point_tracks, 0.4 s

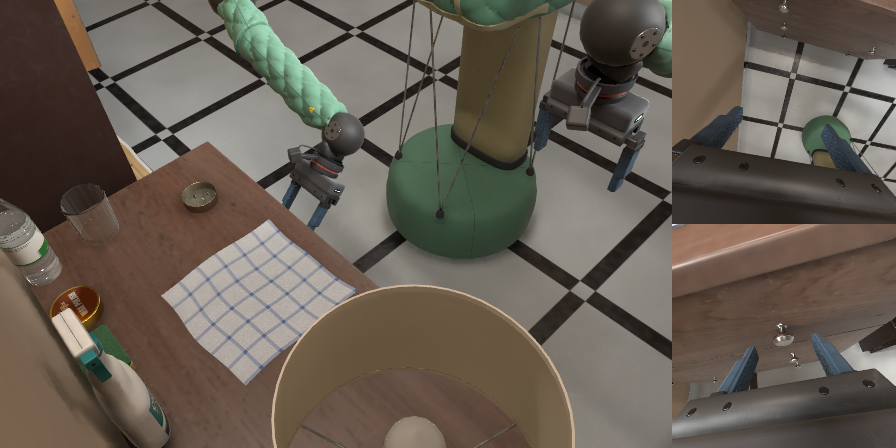R -85 -7 1220, -48 84 25, -66 -53 53, 75. L 343 -90 813, 7 66 75, -66 -54 53, 110. Camera 1008, -7 -66 -75
0: (321.6, 170.8, 1.190)
1: (309.1, 231.5, 1.195)
2: (281.4, 208.0, 1.246)
10: (599.4, 89.2, 0.723)
11: (537.7, 138.7, 0.847)
12: (618.5, 182.4, 0.778)

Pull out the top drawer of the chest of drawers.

0: (313.1, 188.3, 1.202)
1: (300.1, 247.8, 1.208)
2: (274.4, 225.0, 1.256)
10: (599.6, 89.3, 0.723)
11: (537.8, 138.8, 0.848)
12: (618.6, 182.4, 0.778)
